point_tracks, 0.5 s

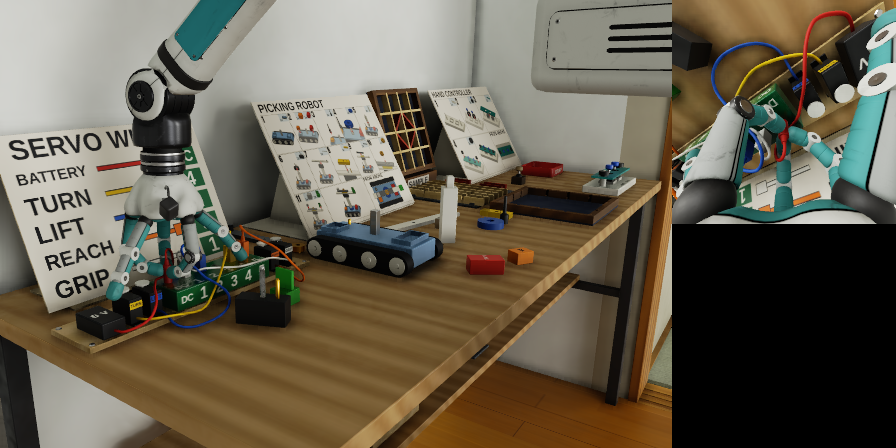R -241 74 863, -3 97 22, -82 -15 56, 7, tips 0 -11 132, 112 -36 130, 7 9 131, -7 9 132, -112 -36 129. Base. Camera 342, 0 -97 -26
0: (163.2, 192.2, 0.837)
1: (172.5, 277.0, 0.856)
2: (160.1, 273.3, 0.871)
3: (0.000, -0.011, 0.132)
4: (0.112, -0.036, 0.130)
5: (0.007, 0.009, 0.131)
6: (-0.007, 0.009, 0.132)
7: (-0.112, -0.036, 0.129)
base: (0.000, 0.000, 0.000)

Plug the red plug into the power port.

0: (163.0, 192.9, 0.837)
1: (177.3, 279.2, 0.850)
2: (155.4, 272.7, 0.877)
3: (0.000, -0.020, 0.133)
4: (0.112, -0.036, 0.129)
5: (0.012, 0.017, 0.133)
6: (-0.014, 0.020, 0.133)
7: (-0.113, -0.036, 0.129)
